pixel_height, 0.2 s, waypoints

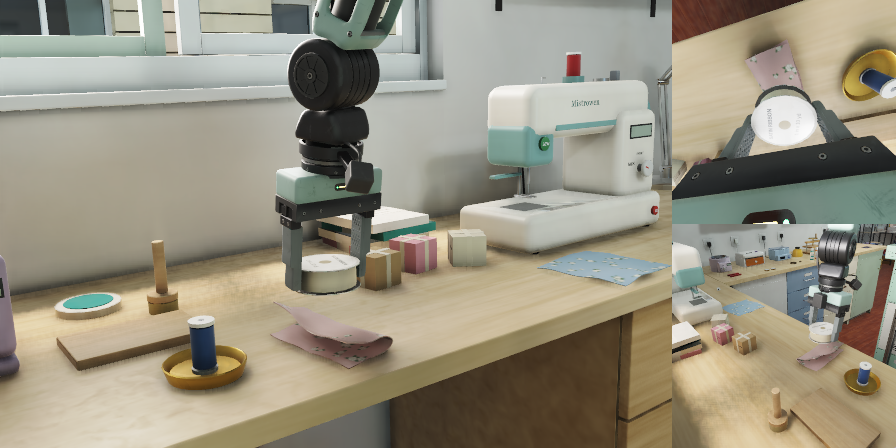R -19 205 757, -8 99 12, -83 0 -55, 77. Camera 293, -1 19 98, 100 4 0

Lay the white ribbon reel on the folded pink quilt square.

R326282074500500500496
